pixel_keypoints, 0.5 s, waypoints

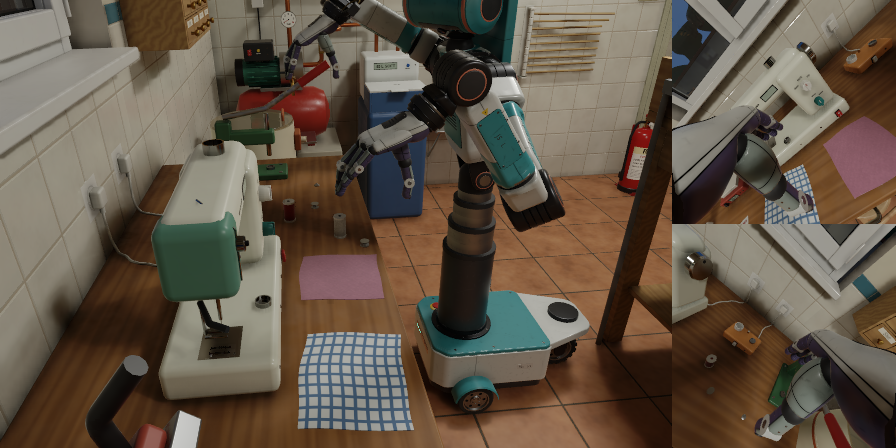R -58 -361 1232, 3 89 46, -100 7 -6, 93, tips 15 -10 122, 21 103 119, 4 105 123, -13 105 119, -28 101 98. L 62 -60 851, -12 91 39, 99 8 11, 93, tips 15 10 122, 21 -103 119, 4 -105 123, -13 -106 119, -28 -102 98. Camera 574, -3 -89 -46

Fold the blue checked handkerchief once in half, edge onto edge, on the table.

R473197500 L596498425603618417535593410
